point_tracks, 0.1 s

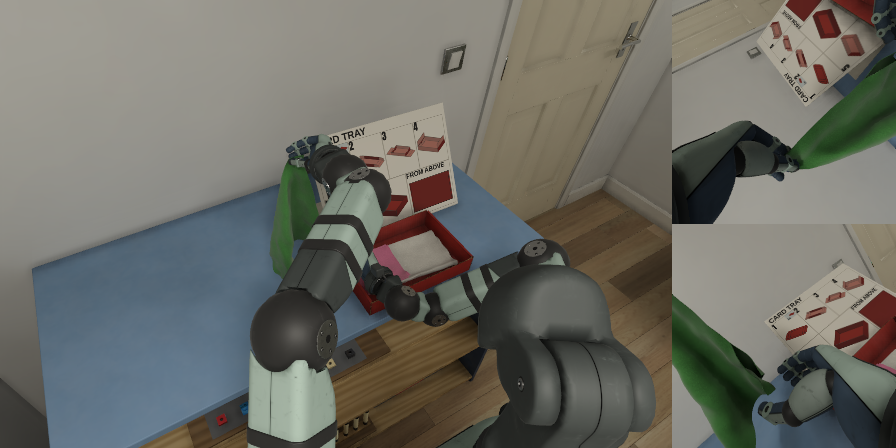R -8 50 984, -95 -19 23, 29 -68 67, 42, tips 13 12 104, 18 67 105, 3 66 105, -10 67 102. L -76 -120 840, -80 0 60, -47 62 -63, 0, tips 13 -37 105, 19 -45 106, 4 -41 106, -11 -39 102. Base. Camera 911, 0 -71 -71
0: (384.6, 256.9, 0.957)
1: (327.0, 256.0, 0.964)
2: (335.4, 236.1, 1.005)
3: (0.013, 0.012, 0.104)
4: (0.018, 0.067, 0.105)
5: (0.003, 0.066, 0.105)
6: (-0.010, 0.067, 0.102)
10: (346.8, 153.6, 0.768)
11: (291.8, 162.3, 0.833)
12: (297.4, 156.7, 0.846)
13: (0.013, -0.037, 0.105)
14: (0.019, -0.045, 0.106)
15: (0.004, -0.041, 0.106)
16: (-0.011, -0.039, 0.102)
base: (0.000, 0.000, 0.000)

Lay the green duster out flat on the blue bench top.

0: (378.6, 255.2, 0.959)
1: (321.3, 254.3, 0.967)
2: (329.8, 234.7, 1.008)
3: (0.012, 0.012, 0.104)
4: (0.018, 0.066, 0.105)
10: (346.6, 153.5, 0.768)
11: (291.7, 162.3, 0.834)
12: (297.3, 156.7, 0.846)
13: (0.015, -0.061, 0.095)
14: (0.016, -0.028, 0.100)
15: (0.004, -0.034, 0.102)
16: (-0.011, -0.038, 0.102)
